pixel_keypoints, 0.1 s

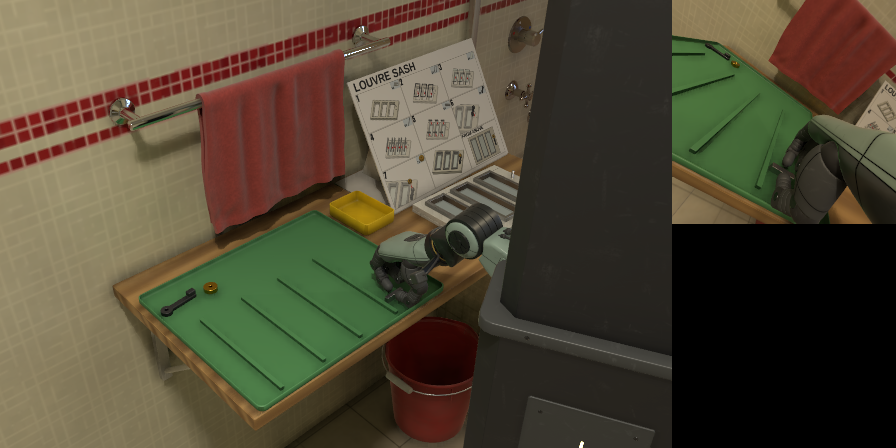R 109 131 1298, -7 78 63, -61 -53 59, 3, tips 22 41 129, 24 72 130, 8 53 90, -14 49 80. Base. Camera 832, 0 -84 -55

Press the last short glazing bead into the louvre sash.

R566532501560609502555600499t500503500i500497500m500499500r500500499
